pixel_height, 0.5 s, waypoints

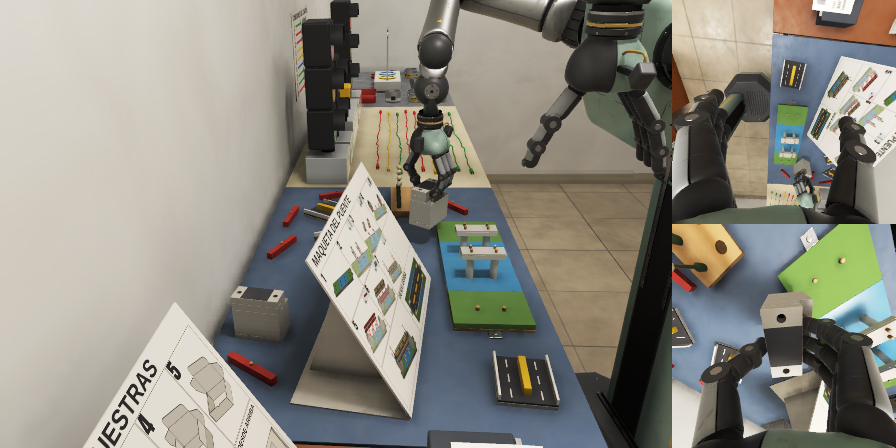R 204 496 1253, 0 100 0, 80 0 -60, 33, tips 0 -26 145, 23 26 146, 0 25 146, -23 26 146. L 321 236 686, 0 100 0, -100 0 7, 126, tips 0 76 145, 23 -74 147, 0 -74 147, -23 -74 147. Base. Camera 636, -1 43 90, 100 3 0

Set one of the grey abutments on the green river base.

R452184137497569498485t500522492i500490498m500483494r500489497 L591154400 B500500500
